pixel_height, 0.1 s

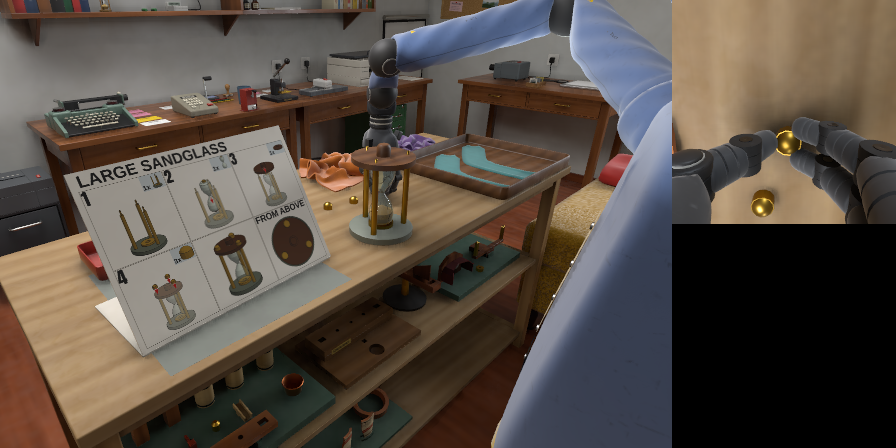R 117 467 1181, 0 100 0, 64 0 -77, 11, tips 0 -17 176, 15 16 178, -15 17 178. Base. Camera 493, 0 44 90, 100 1 0

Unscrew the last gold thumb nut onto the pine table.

R377189024500500500489t500510496i500495497m500492497 B500500500
